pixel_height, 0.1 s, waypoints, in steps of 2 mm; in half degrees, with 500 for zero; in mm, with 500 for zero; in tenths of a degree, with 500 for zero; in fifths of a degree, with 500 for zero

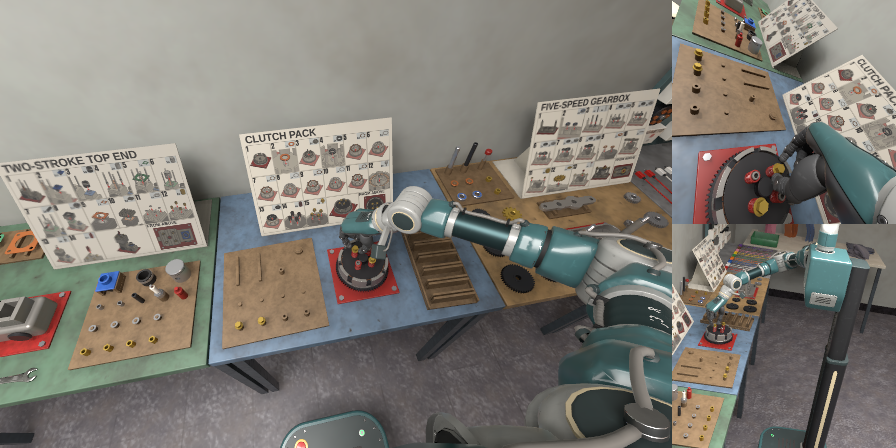R 48 622 393, 2 100 1, -87 1 49, 9, tips 15 30 124, 15 64 125, 7 43 68, -10 40 61, -21 39 55. Base. Head -11 53. Camera 1528, 0 80 60, 100 0 0

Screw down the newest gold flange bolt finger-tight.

R355246452499446500501t500499500i500500500m500500504r500500504l500500501 B500500500 E497498
